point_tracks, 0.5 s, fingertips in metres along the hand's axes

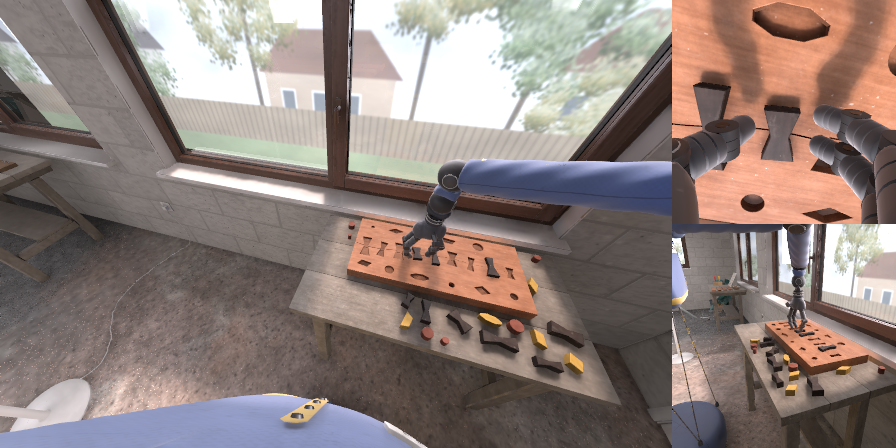R 330 112 891, -1 69 72, -99 -8 6, 50, tips 0 -37 176, 15 35 178, -15 35 178. Base. Camera 791, 0 -71 -71
0: (427.3, 231.1, 0.805)
1: (426.9, 252.0, 0.889)
2: (409.0, 250.4, 0.893)
3 thumb: (0.000, -0.037, 0.176)
4 index: (0.015, 0.035, 0.178)
5 middle: (-0.015, 0.035, 0.178)
base: (0.000, 0.000, 0.000)

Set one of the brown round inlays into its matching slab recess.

0: (435.4, 258.9, 0.710)
1: (434.1, 277.6, 0.799)
2: (414.5, 279.7, 0.792)
3 thumb: (0.000, -0.038, 0.176)
4 index: (0.015, 0.037, 0.178)
5 middle: (-0.015, 0.037, 0.178)
